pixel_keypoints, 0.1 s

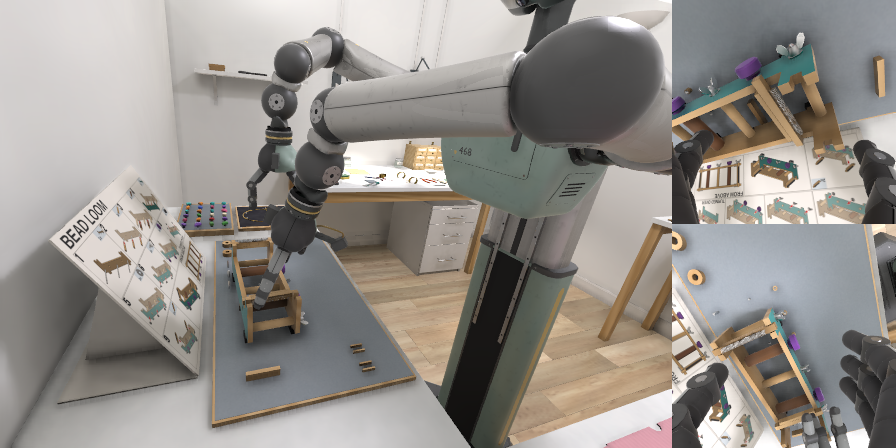R -140 -45 770, -8 93 37, 100 7 6, 99, tips 0 -59 145, 23 58 147, 0 58 147, -23 58 147. L -115 96 601, -38 81 45, -16 42 -89, 124, tips 0 72 145, 23 -100 131, 0 -70 147, -23 -100 131. Camera 456, 9 -93 -37

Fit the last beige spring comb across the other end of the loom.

R442396500414468500467473500t500500500i500500500m500500500r500500500 L458501488417612496455547498t500501499i500497497m500500500r500497497
